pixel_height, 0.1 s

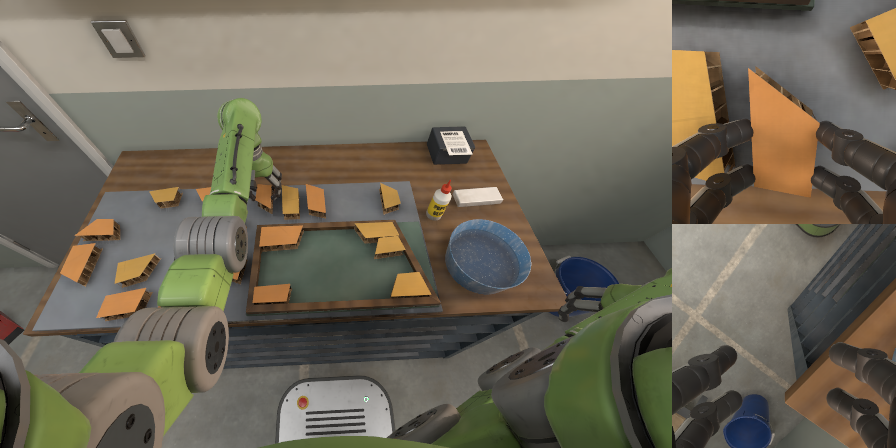R 517 596 148, 0 100 0, -69 0 72, 64, tips 18 -40 147, 18 40 147, -18 40 147, -18 -40 146. L -215 644 544, 0 100 0, -100 0 -7, 41, tips 18 28 147, 18 -28 147, -18 -27 146, -18 27 146. Base. Head -3 56. Camera 704, 0 83 56, 100 0 0

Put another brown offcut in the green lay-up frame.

R589324109500500500501t500500500i500500500m500500500r500500499 L261185092500497500485t500490498i500514496m500513497r500487497 B500500500
